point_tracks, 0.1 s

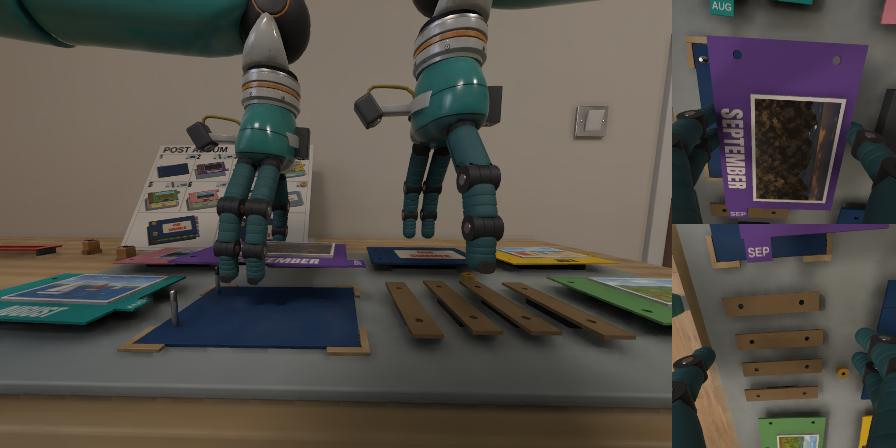R 100 10 231, 0 99 10, 4 -10 99, 122, tips 0 -70 145, 12 69 147, -12 69 147. L -79 28 267, -7 99 9, 2 -9 100, 105, tips 0 61 146, 12 -61 147, -12 -61 147. Base. Head 1 6. Camera 118, 0 -99 -10
0: (445.0, 103.1, 0.219)
1: (480.9, 248.8, 0.161)
2: (417.1, 225.1, 0.302)
3: (0.000, -0.070, 0.145)
4: (0.012, 0.069, 0.147)
5: (-0.012, 0.069, 0.147)
10: (269.0, 137.7, 0.256)
11: (278.5, 239.4, 0.329)
12: (241.3, 262.9, 0.205)
13: (0.000, 0.061, 0.146)
14: (0.012, -0.061, 0.147)
15: (-0.012, -0.061, 0.147)
base: (0.000, 0.000, 0.000)
head: (0.021, 0.101)

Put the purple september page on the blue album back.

0: (444.9, 103.0, 0.219)
1: (480.8, 248.8, 0.161)
2: (417.1, 225.1, 0.302)
3: (0.000, -0.070, 0.146)
10: (267.8, 137.5, 0.251)
11: (276.2, 241.7, 0.317)
12: (242.5, 263.4, 0.208)
13: (0.000, 0.054, 0.147)
14: (0.012, -0.055, 0.148)
15: (-0.012, -0.055, 0.148)
head: (0.023, 0.101)
